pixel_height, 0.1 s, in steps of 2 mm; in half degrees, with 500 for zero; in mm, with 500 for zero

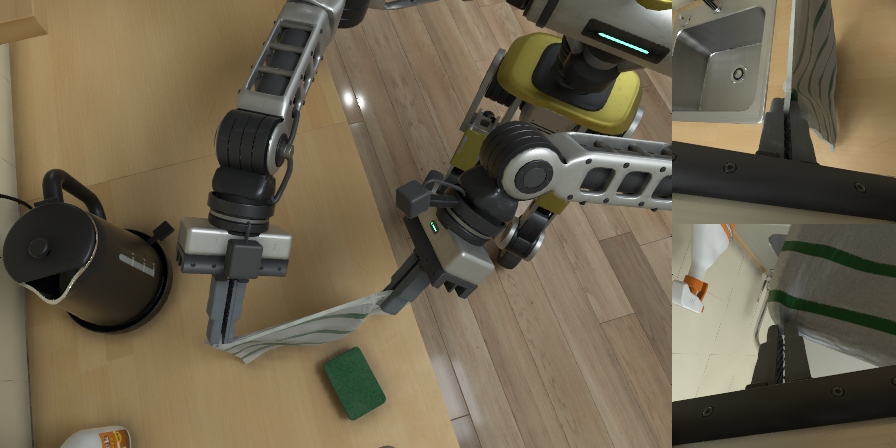R -130 527 68, -20 51 -84, 87 49 9, 4. L 63 539 104, -54 67 -52, -15 53 84, 3. Camera 1706, 0 94 34, 100 0 0

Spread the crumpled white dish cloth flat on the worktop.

R212339586494501501496 L390303587496497498497
